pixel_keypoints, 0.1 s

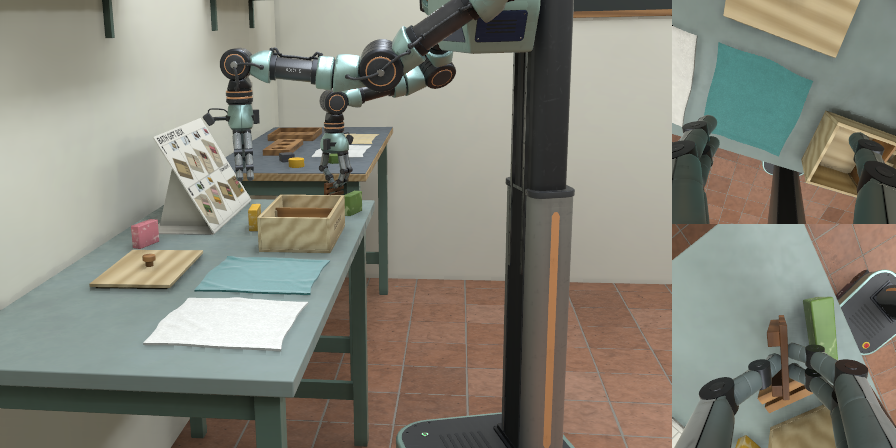R -3 -123 2455, 2 97 24, 81 13 -57, 2, tips 0 -9 145, 12 10 146, -12 10 146. L -211 -126 1902, 3 97 24, -16 -23 96, 126, tips 0 75 145, 12 -74 147, -12 -74 147. Base. Camera 563, -2 -97 -24

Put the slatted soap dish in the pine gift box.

R496360496495420495499421497t500511495i500491497m500491497 L404337500405408500409425500 B500500500
